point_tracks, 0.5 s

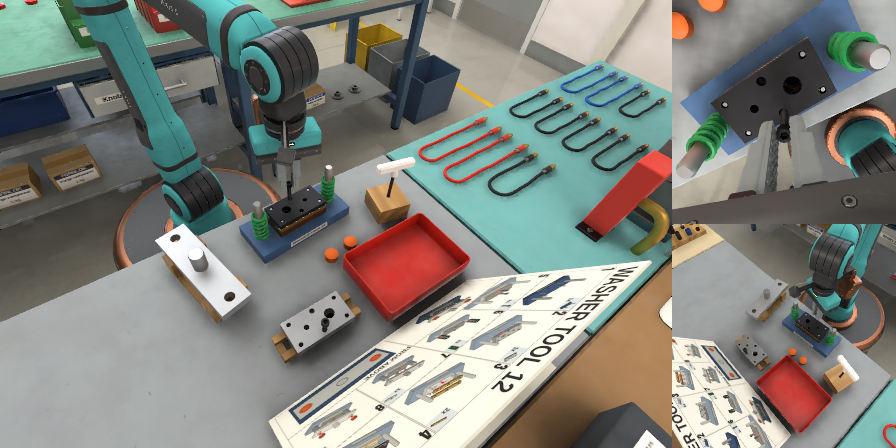R -88 -78 663, -5 63 77, -94 23 -25, 12. Camera 575, 6 -63 -77
0: (284.0, 127.7, 0.570)
1: (296.1, 179.8, 0.667)
2: (279.4, 183.2, 0.659)

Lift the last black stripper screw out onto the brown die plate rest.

0: (283.8, 124.0, 0.564)
1: (293.6, 177.7, 0.660)
2: (281.8, 180.1, 0.654)
